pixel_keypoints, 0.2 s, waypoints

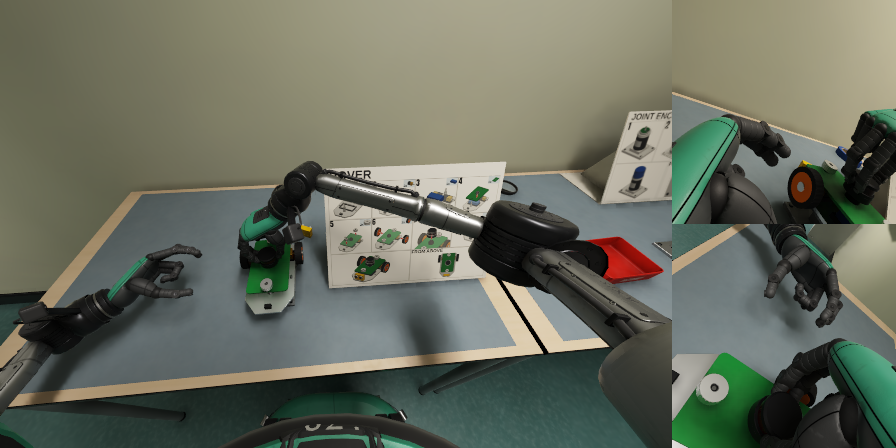R -158 72 515, -1 68 73, -100 5 -6, 32, tips 15 23 124, 23 69 125, 6 71 125, -10 43 56, -22 42 51. L -322 106 494, 95 6 30, 9 88 -46, 71, tips 15 -4 124, 23 -89 125, 7 -90 125, -10 -40 66, -21 -39 60. Base. Head -2 42. Camera 1342, 0 -68 -73

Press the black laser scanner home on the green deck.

R417488495439543495422544497t503527492i499487497m500488496r500500500l501500501 L288569502350598505359543498t500500500i500500500m500500500r500500500l500500499
